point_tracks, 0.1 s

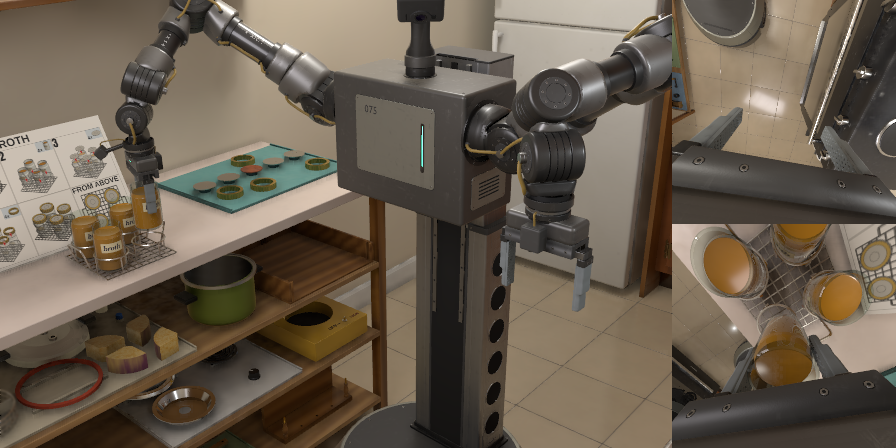R -439 -50 1874, 4 92 40, -47 -33 82, 68. L 308 97 1204, 4 92 39, 70 26 -66, 110. Base. Camera 801, -4 -92 -39
0: (139.1, 152.4, 1.826)
1: (151.4, 207.6, 1.838)
2: (141.0, 195.8, 1.910)
10: (546.7, 213.5, 1.157)
11: (580.6, 301.7, 1.161)
12: (504.6, 274.6, 1.247)
base: (0.000, 0.000, 0.000)

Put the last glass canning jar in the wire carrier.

0: (137.4, 165.9, 1.825)
1: (148.9, 220.1, 1.842)
2: (140.1, 209.6, 1.903)
10: (546.6, 213.5, 1.157)
11: (580.5, 301.8, 1.161)
12: (504.5, 274.6, 1.247)
